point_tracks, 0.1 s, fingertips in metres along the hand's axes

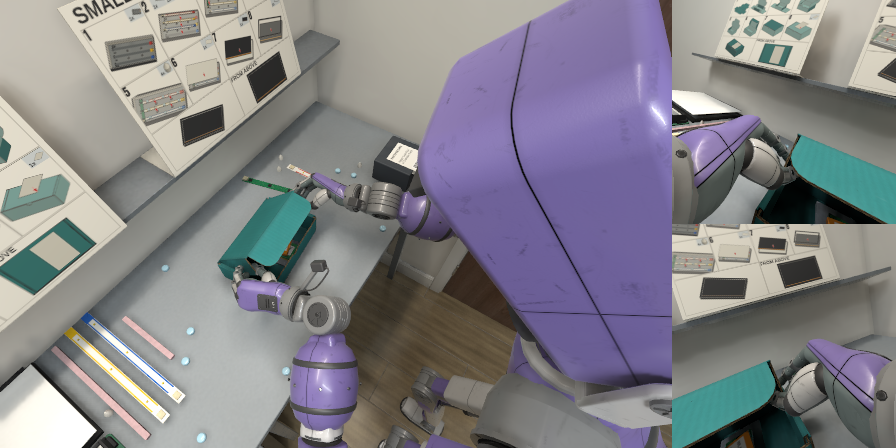R -97 -49 843, -80 48 36, -38 -87 31, 12, tips 23 37 124, 20 69 128, 4 59 126, -12 52 121. L -185 102 744, -37 -29 88, 93 -11 36, 7, tips 22 -38 125, 22 -65 128, 3 -54 127, -12 -53 121. Base. Camera 1620, 0 -56 -83
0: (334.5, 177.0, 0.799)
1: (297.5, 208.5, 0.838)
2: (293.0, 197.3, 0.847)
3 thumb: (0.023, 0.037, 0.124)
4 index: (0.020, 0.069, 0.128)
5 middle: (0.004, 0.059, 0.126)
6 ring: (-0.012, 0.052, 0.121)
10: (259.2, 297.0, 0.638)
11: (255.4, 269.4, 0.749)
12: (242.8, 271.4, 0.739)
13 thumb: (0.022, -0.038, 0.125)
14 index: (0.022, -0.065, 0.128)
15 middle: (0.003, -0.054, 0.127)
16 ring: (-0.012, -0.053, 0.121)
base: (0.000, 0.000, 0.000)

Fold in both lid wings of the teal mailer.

0: (344.1, 173.8, 0.796)
1: (308.4, 210.0, 0.830)
2: (300.1, 190.2, 0.848)
3 thumb: (0.016, 0.017, 0.124)
4 index: (0.020, 0.077, 0.126)
5 middle: (0.004, 0.073, 0.126)
6 ring: (-0.012, 0.067, 0.121)
10: (258.9, 297.7, 0.641)
11: (254.5, 270.4, 0.751)
12: (245.1, 271.7, 0.744)
13 thumb: (0.015, -0.048, 0.122)
14 index: (0.021, -0.051, 0.124)
15 middle: (0.004, -0.050, 0.125)
